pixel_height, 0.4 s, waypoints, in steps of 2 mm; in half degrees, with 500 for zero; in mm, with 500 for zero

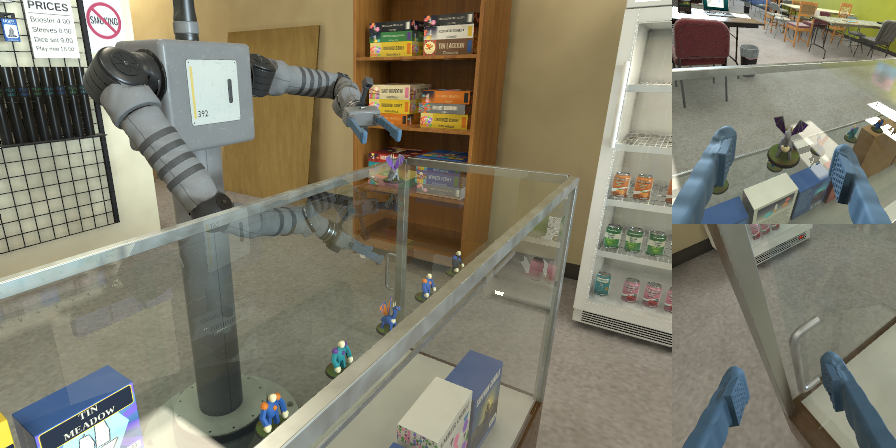R 109 551 1336, 78 55 30, 36 0 -93, 62. L 112 161 1194, 30 26 -92, -95 0 -31, 80. Camera 1230, 0 32 95, 100 1 0

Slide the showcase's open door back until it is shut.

R354246352500500500518 L379134535500500500500
